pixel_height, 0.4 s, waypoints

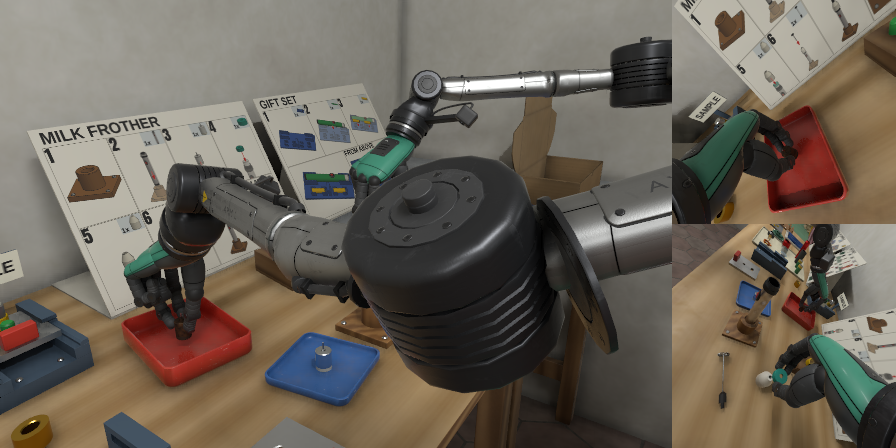R 68 280 776, 0 100 0, -78 0 -62, 17, tips 15 29 124, 24 62 126, 6 62 125, -10 43 56, -22 41 51. L -208 338 588, 0 100 0, 77 0 -64, 11, tips 15 -33 124, 24 -60 125, 6 -60 125, -10 -43 56, -22 -42 51. Base. Camera 383, -1 34 94, 100 2 0

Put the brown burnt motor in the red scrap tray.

R382222103500500500485t502517495i498488496m500493497r500500500l501499501 L181324036500500500489t501483495i497510497m500508497r500500500l501501500
